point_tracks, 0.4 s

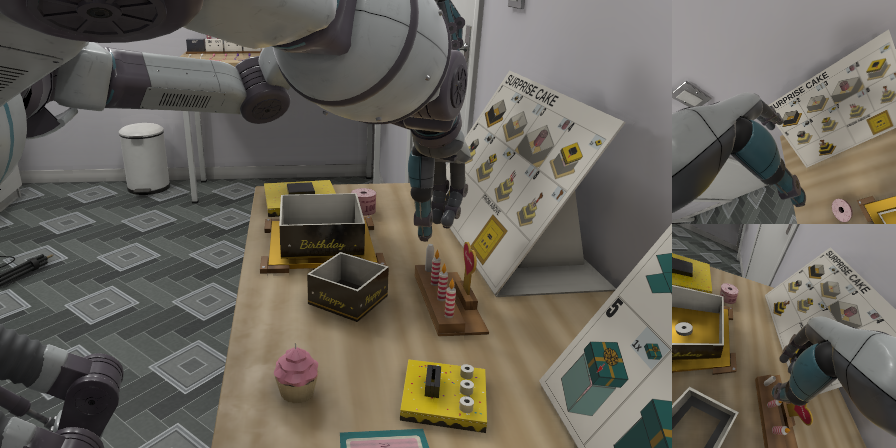R 147 -7 887, 0 92 40, 53 -34 78, 37, tips 21 27 154, 29 92 157, 6 76 150. L 151 -321 1090, 0 92 40, -99 6 -14, 119, tips 21 13 152, 30 -130 154, 6 -130 154. Base. Camera 1239, 0 -92 -40
0: (438.6, 141.1, 0.839)
1: (425.0, 225.1, 0.865)
2: (439.9, 212.6, 0.909)
3: (0.021, 0.027, 0.154)
4: (0.029, 0.092, 0.157)
5: (0.006, 0.076, 0.150)
10: (420.4, -21.3, 1.042)
11: (379.8, 49.7, 1.081)
12: (452.8, 48.3, 1.100)
13: (0.021, 0.013, 0.152)
14: (0.030, -0.130, 0.154)
15: (0.006, -0.130, 0.154)
base: (0.000, 0.000, 0.000)

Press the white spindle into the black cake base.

0: (438.6, 141.1, 0.839)
1: (418.1, 230.8, 0.846)
2: (445.9, 207.5, 0.928)
3: (0.021, -0.013, 0.152)
4: (0.022, 0.129, 0.153)
5: (0.008, 0.054, 0.094)
